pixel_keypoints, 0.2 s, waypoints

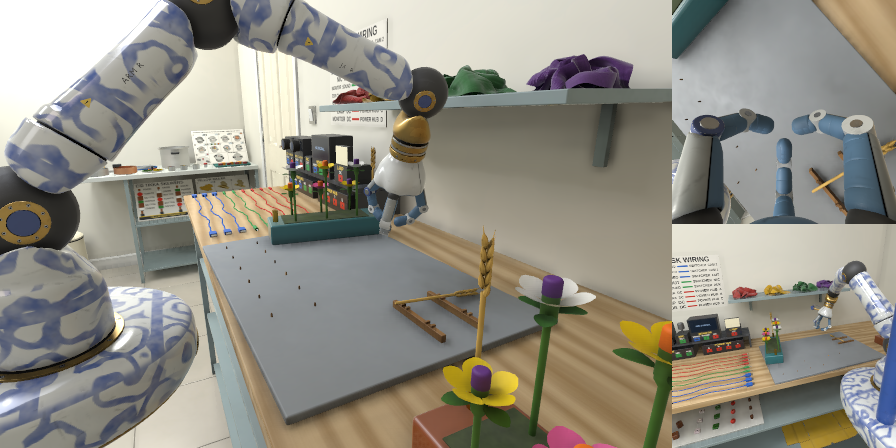R 98 3 734, -13 79 60, 64 53 -56, 22, tips 0 -21 132, 16 9 132, -15 9 132. Base. Camera 323, -3 -96 -28

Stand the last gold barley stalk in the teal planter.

R568419491547495490562516478t500501501i501501501m498501501 B500500500
